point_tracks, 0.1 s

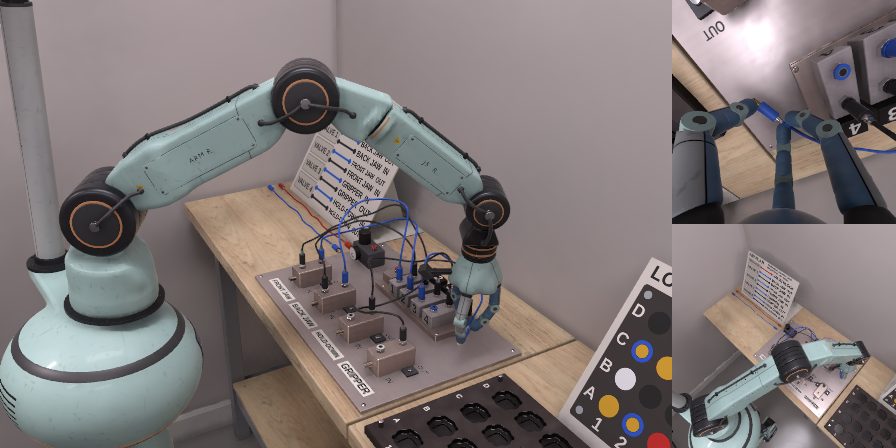R 247 184 1226, 0 87 49, 49 -42 76, 25, tips 0 -42 146, 9 5 148, -9 4 147. Camera 755, -2 -90 -44
0: (475.4, 267.9, 1.168)
1: (464.3, 329.0, 1.209)
2: (472.6, 315.8, 1.244)
3: (0.000, -0.042, 0.146)
4: (0.009, 0.005, 0.148)
5: (-0.009, 0.004, 0.147)

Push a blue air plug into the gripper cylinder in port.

0: (476.6, 262.7, 1.162)
1: (465.6, 323.9, 1.204)
2: (473.4, 311.6, 1.237)
4: (0.007, 0.004, 0.147)
5: (-0.007, 0.004, 0.146)
